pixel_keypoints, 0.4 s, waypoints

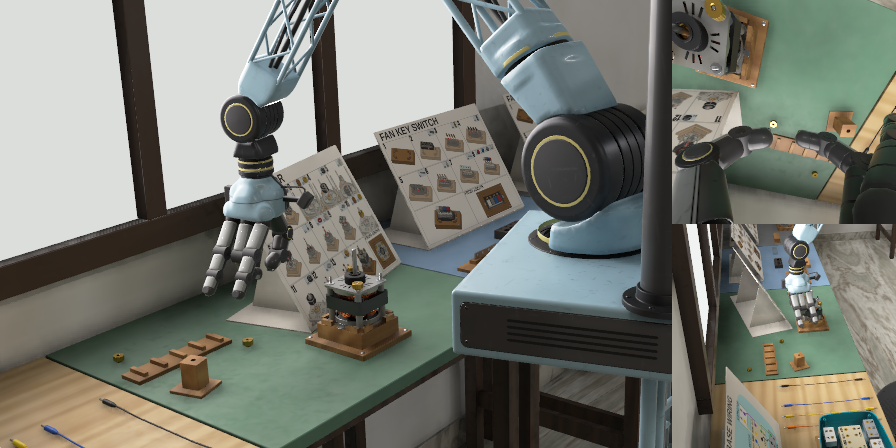R -125 84 1723, 5 96 29, -47 28 -84, 27, tips 0 -26 157, 30 125 157, 0 24 160, -30 122 159. Base. Camera 1524, -6 -96 -29

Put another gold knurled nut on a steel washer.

R406526528412614527410627527t500500500i500500500m500500500r500503497 B500500500
